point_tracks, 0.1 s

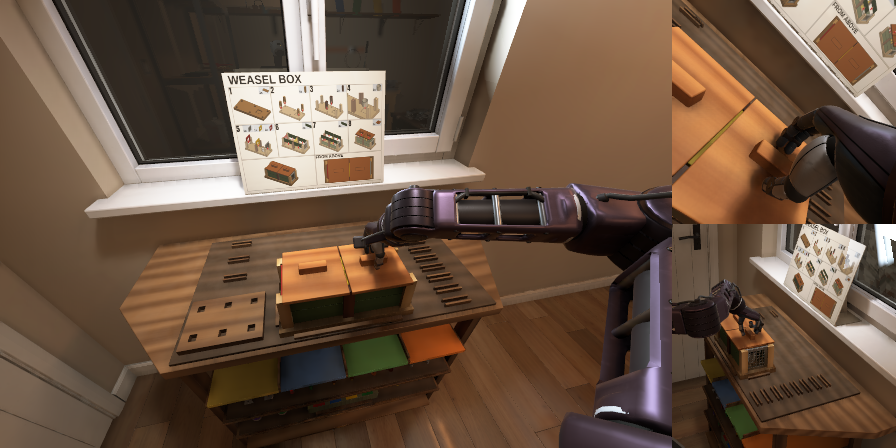R 82 72 513, 1 80 60, -19 -59 79, 36, tips 12 15 104, 19 64 105, 5 63 105, -9 34 51, -18 34 46. Base. Head -12 36. Camera 510, 0 -81 -59
0: (377.9, 210.3, 0.441)
1: (376.4, 264.8, 0.492)
2: (368.4, 247.1, 0.535)
3: (0.012, 0.015, 0.104)
4: (0.019, 0.064, 0.105)
5: (0.005, 0.063, 0.105)
6: (-0.009, 0.034, 0.051)
7: (-0.018, 0.034, 0.046)
base: (0.000, 0.000, 0.000)
head: (-0.214, 0.630)

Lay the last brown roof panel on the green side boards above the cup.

0: (378.3, 207.0, 0.437)
1: (376.8, 262.4, 0.487)
2: (368.6, 244.7, 0.531)
3: (0.013, 0.015, 0.104)
4: (0.020, 0.064, 0.105)
5: (0.005, 0.064, 0.105)
6: (-0.008, 0.033, 0.054)
7: (-0.018, 0.033, 0.047)
